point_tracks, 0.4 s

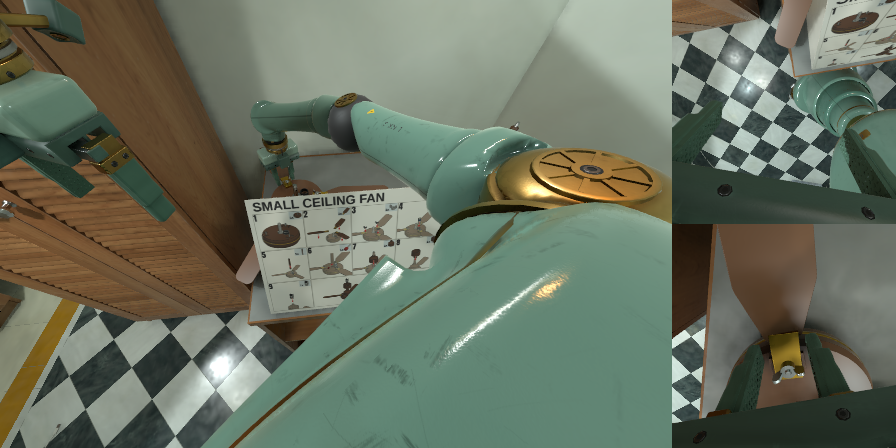R -171 -152 747, 0 58 81, 83 -45 32, 40. L -248 -32 253, 0 58 81, 96 24 -17, 110. Base. Head -46 54. Camera 1396, 0 -58 -81
0: (276.1, 146.5, 0.650)
1: (275.5, 181.0, 0.737)
2: (291.9, 173.9, 0.757)
10: (-21.7, 77.2, 0.156)
11: (163.2, 208.2, 0.242)
12: (72.2, 183.1, 0.264)
base: (0.000, 0.000, 0.000)
head: (-0.800, 0.950)

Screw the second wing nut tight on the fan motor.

0: (275.9, 145.8, 0.648)
1: (280.9, 178.0, 0.742)
2: (286.4, 175.7, 0.749)
